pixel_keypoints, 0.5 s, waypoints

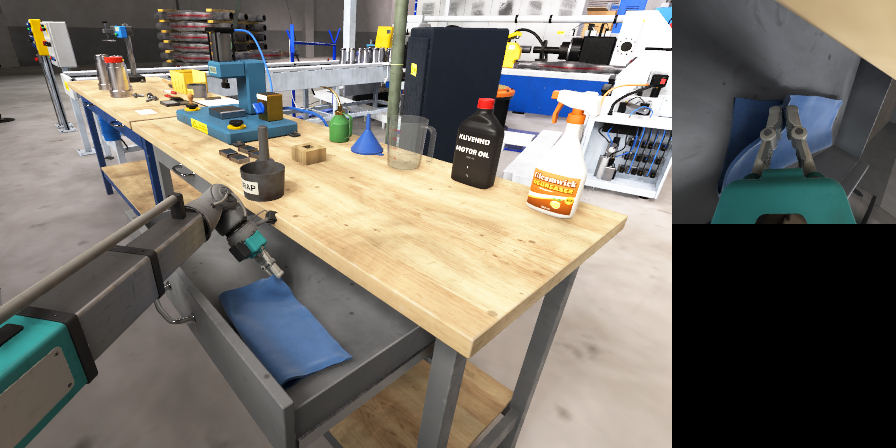R -130 108 835, 63 77 14, 62 -39 -68, 3. Camera 1277, 2 -89 -45

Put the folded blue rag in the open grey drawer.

R375504455419559406424548422
